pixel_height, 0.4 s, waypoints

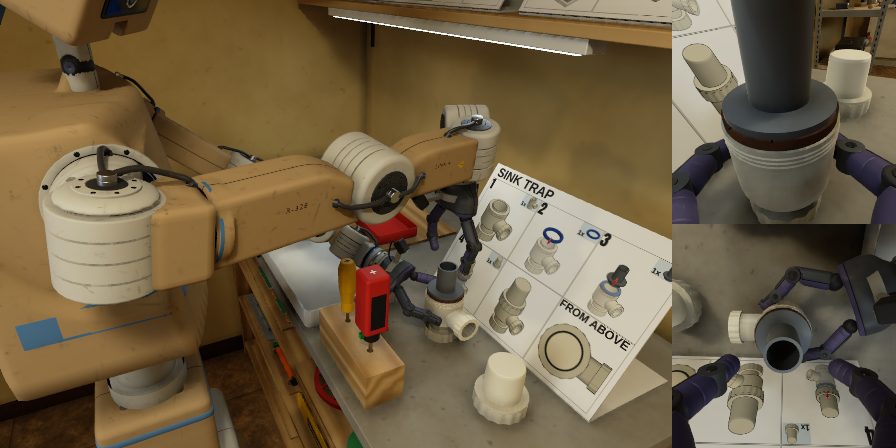R 197 447 724, 0 100 0, -41 0 91, 71, tips 0 -43 146, 0 44 146. L 199 565 720, 76 26 -60, -62 0 -78, 62, tips 0 39 145, 0 -40 147. Base. Camera 624, -1 47 88, 100 1 0

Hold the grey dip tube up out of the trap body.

R449254177500500500499t500500500i500500500 L444307059500500500485t500469491i500548482 B500500500
